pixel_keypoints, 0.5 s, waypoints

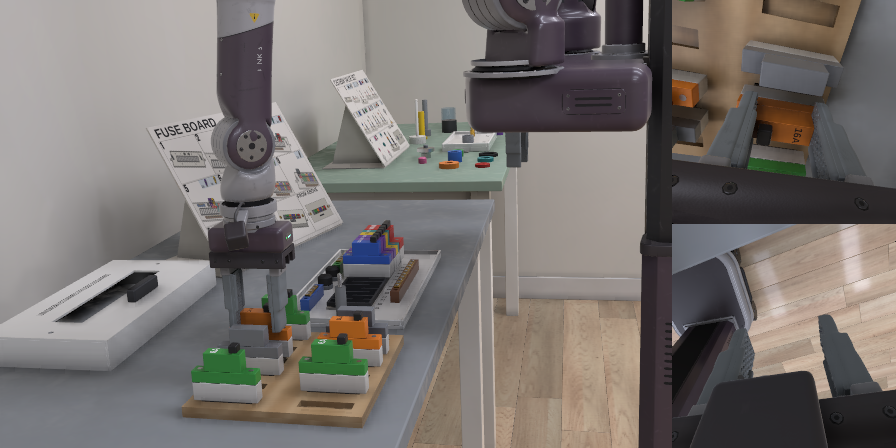R 371 -133 1790, 6 97 22, 40 -23 89, 58. L -98 120 1097, 6 97 23, -97 0 26, 44. Base. Camera 427, -6 -97 -22

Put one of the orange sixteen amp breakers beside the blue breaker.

R678314500675406500683397500 L387476505376613504416616506 B500500500
